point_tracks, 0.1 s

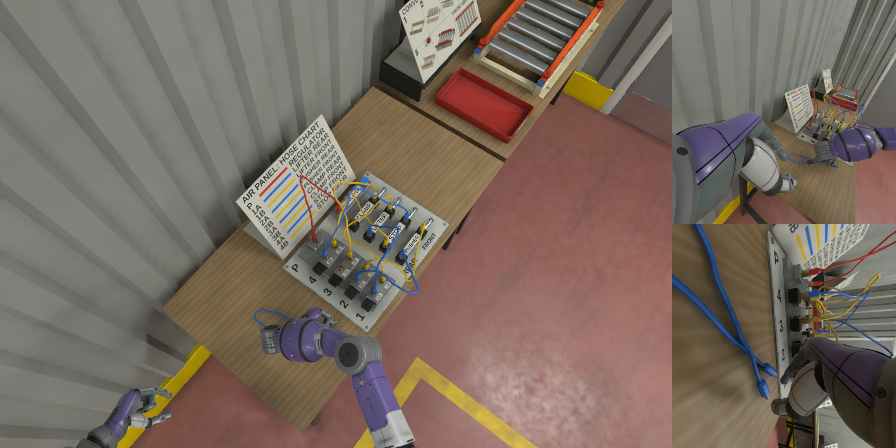R -22 333 1510, 71 48 52, 28 -87 42, 13, tips 15 27 124, 15 67 125, 6 44 74, -10 40 66. L -396 422 1112, 68 20 70, 18 89 -42, 13, tips 15 -27 125, 15 -67 126, 7 -44 74, -10 -40 66. Base. Camera 2370, -2 -43 -90
0: (299.8, 313.6, 1.447)
1: (326.5, 333.0, 1.503)
2: (329.5, 322.9, 1.517)
3: (0.015, 0.027, 0.124)
4: (0.015, 0.067, 0.125)
5: (0.006, 0.044, 0.074)
6: (-0.010, 0.040, 0.066)
10: (113.6, 407.7, 1.028)
11: (165.7, 411.3, 1.105)
12: (165.3, 396.3, 1.119)
13: (0.015, -0.027, 0.125)
14: (0.015, -0.067, 0.126)
15: (0.007, -0.044, 0.074)
16: (-0.010, -0.040, 0.066)
base: (0.000, 0.000, 0.000)

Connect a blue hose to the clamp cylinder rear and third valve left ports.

0: (299.5, 315.8, 1.460)
1: (326.3, 334.3, 1.517)
2: (329.0, 324.2, 1.531)
6: (-0.010, 0.040, 0.065)
10: (113.6, 407.6, 1.028)
11: (165.7, 411.3, 1.105)
12: (165.4, 396.3, 1.119)
15: (0.007, -0.044, 0.073)
